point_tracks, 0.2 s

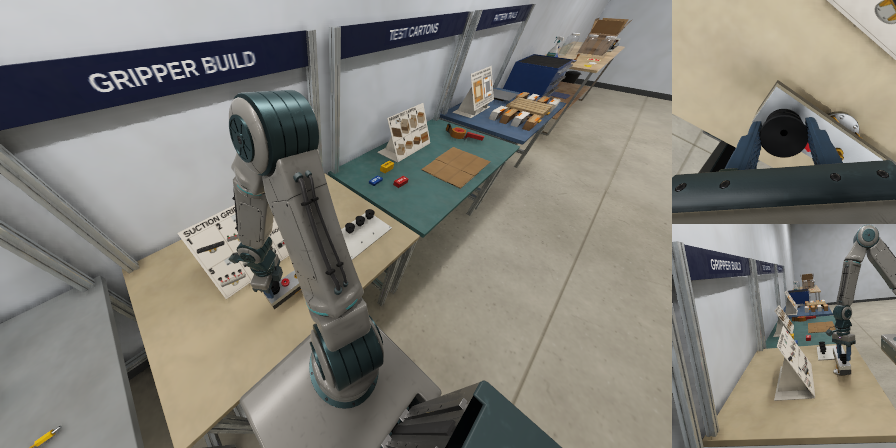R -209 210 742, 0 68 73, 13 -73 67, 46. Base. Camera 826, 0 -68 -73
0: (263.4, 266.9, 0.654)
1: (268.6, 295.7, 0.720)
2: (275.0, 277.4, 0.765)
base: (0.000, 0.000, 0.000)

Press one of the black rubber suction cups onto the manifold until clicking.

0: (263.7, 266.9, 0.654)
1: (268.1, 297.8, 0.715)
2: (275.9, 275.6, 0.769)
